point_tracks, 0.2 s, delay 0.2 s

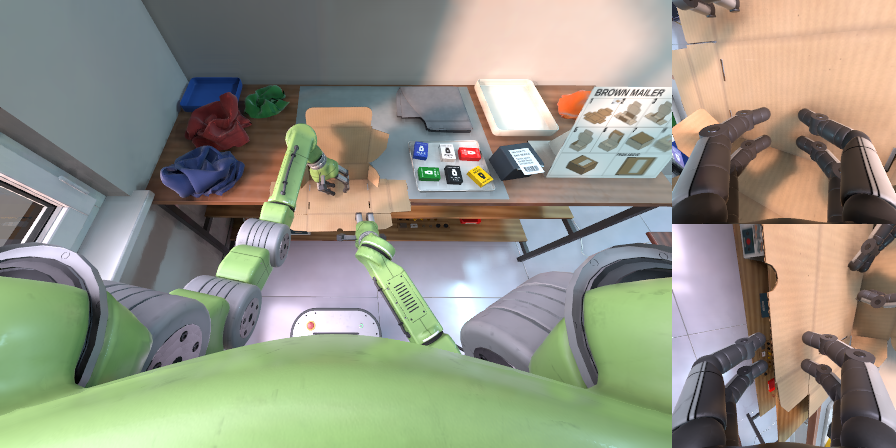R 92 11 797, -1 -24 97, -1 -97 -24, 40, tips 18 -28 146, 18 28 146, -18 28 147, -18 -28 147. L 9 -134 844, 42 39 82, -91 19 37, 30, tips 18 23 146, 18 -23 147, -18 -23 147, -18 23 146. Base. Head 0 64. Camera 727, 0 -44 -90
0: (366.5, 236.6, 0.681)
1: (361.4, 234.5, 0.805)
2: (361.8, 217.6, 0.790)
3: (0.018, -0.028, 0.146)
4: (0.018, 0.028, 0.146)
5: (-0.018, 0.028, 0.147)
6: (-0.018, -0.028, 0.147)
10: (322.1, 166.9, 0.746)
11: (331.2, 188.1, 0.854)
12: (343.6, 184.6, 0.835)
13: (0.018, 0.023, 0.146)
14: (0.018, -0.023, 0.147)
15: (-0.018, -0.023, 0.147)
16: (-0.018, 0.023, 0.146)
base: (0.000, 0.000, 0.000)
head: (0.001, 1.116)

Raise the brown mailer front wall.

0: (366.2, 229.9, 0.688)
1: (361.2, 228.8, 0.812)
2: (361.6, 212.1, 0.798)
6: (-0.018, -0.028, 0.146)
10: (322.3, 168.0, 0.751)
11: (331.2, 188.9, 0.859)
12: (344.0, 185.4, 0.840)
13: (0.018, 0.025, 0.147)
16: (-0.018, 0.023, 0.147)
